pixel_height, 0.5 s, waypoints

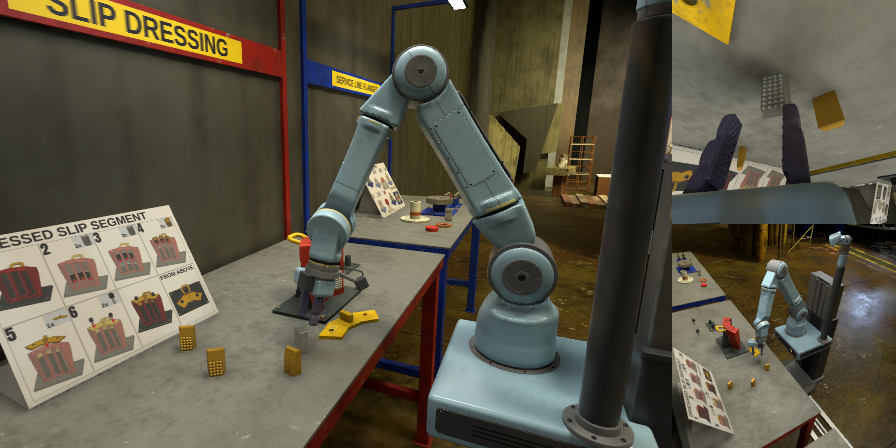R -49 366 767, -21 97 -13, 52 0 -85, 40. Base. Camera 440, 0 22 98, 100 0 0

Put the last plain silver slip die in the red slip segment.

R311320070500500500500 B500500500
